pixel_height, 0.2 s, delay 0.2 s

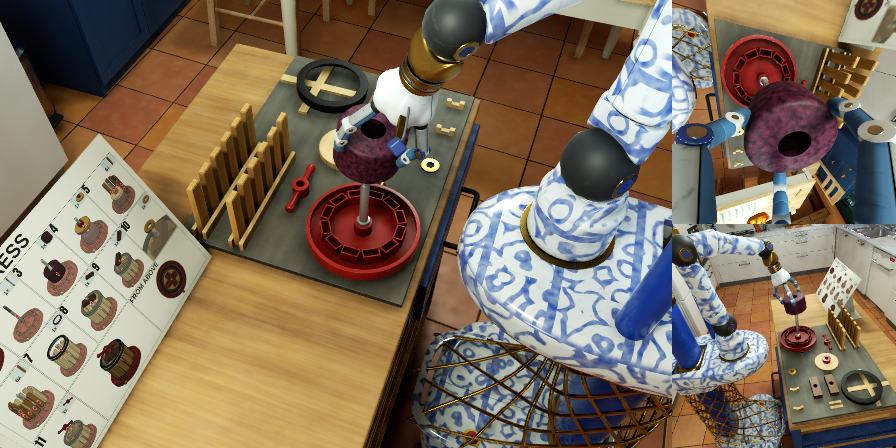R 65 653 678, -28 93 25, -69 -37 62, 100, tips 0 -49 148, 57 27 148, -56 25 148. Base. Camera 938, 0 79 62, 100 0 0

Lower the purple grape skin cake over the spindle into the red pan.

R377135283497500497485t500512499i460490496m540489495 B500500500
